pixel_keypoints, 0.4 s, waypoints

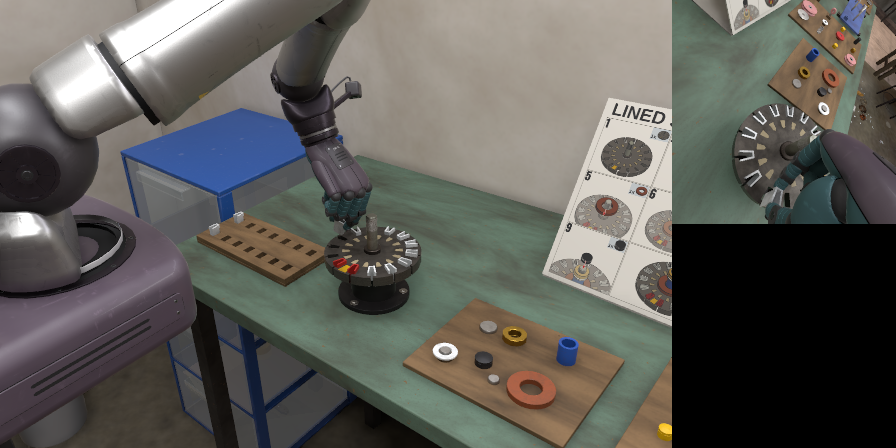R 9 -6 991, -13 78 61, 72 50 -49, 6, tips 16 31 124, 17 58 126, 7 45 62, -10 42 56, -22 42 51. Base. Camera 592, -6 -87 -48

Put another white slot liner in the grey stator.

R516402501500491499510501502t503515496i502485495m500500500r500501499l500500500
